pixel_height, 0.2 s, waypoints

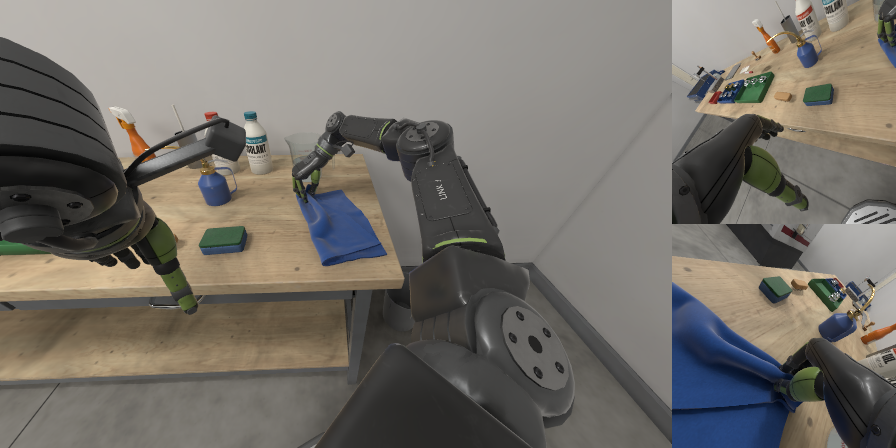R -88 373 592, -4 100 -1, -93 -4 -37, 0, tips 16 40 126, 22 54 127, 2 51 126, -12 47 121, -28 49 110. L -210 229 180, 0 100 0, 73 0 -68, 96, tips 15 12 123, 21 -106 124, 4 -106 125, -13 -107 122, -28 -104 102. Head -47 39. Camera 395, 0 63 78, 100 0 0

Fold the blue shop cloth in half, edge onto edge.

R310198015501505500500t506548470i496471486m503486492r500501501l500500500 L169275165
